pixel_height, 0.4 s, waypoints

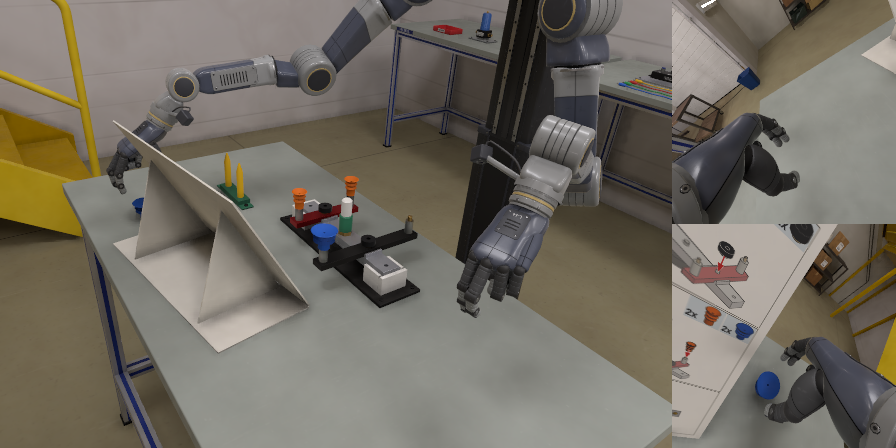R -408 549 1104, -1 100 0, -86 -1 -50, 71, tips 15 4 124, 23 89 125, 6 90 125, -10 41 66, -21 39 59. L 232 470 629, 0 100 0, 68 0 73, 47, tips 15 -16 124, 23 -78 125, 7 -78 125, -10 -40 66, -22 -39 60. Base. Camera 635, 2 50 87, 100 -5 0

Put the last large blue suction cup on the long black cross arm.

R144204029500500499501t500500500i500500500m500500500r500500500l500500500 L482296164500500500501t500501500i500500500r500500500l500500500 B500500500
